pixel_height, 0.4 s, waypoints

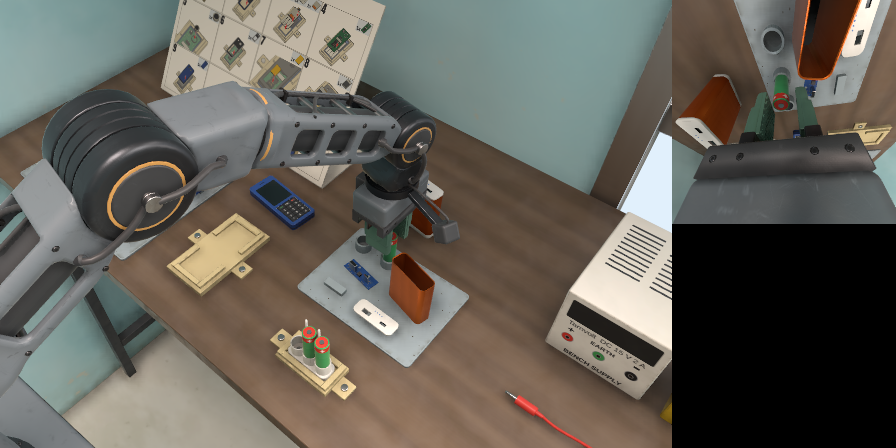R 67 662 562, 0 100 0, -66 0 -75, 29. Camera 732, -1 75 66, 100 1 0

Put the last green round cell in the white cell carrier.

R386235064501500500482
